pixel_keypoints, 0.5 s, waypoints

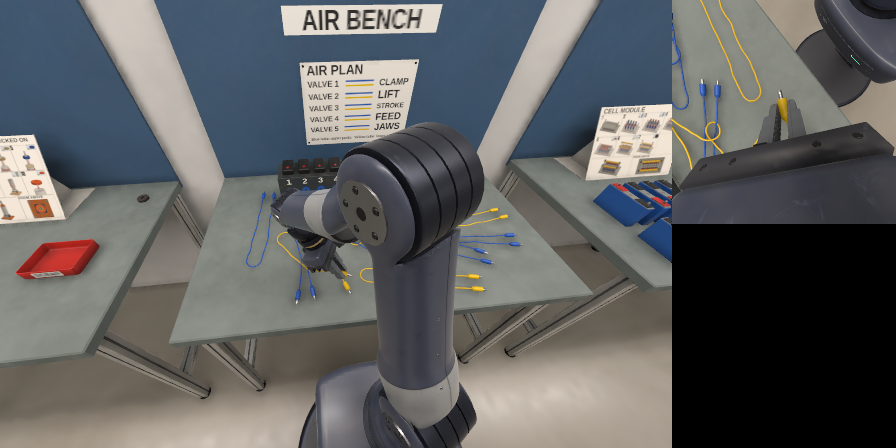R 12 123 632, 47 70 54, -27 70 -67, 12. Base. Camera 657, 0 -69 -72

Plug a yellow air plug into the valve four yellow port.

R480466525500496559503502574 B500500500
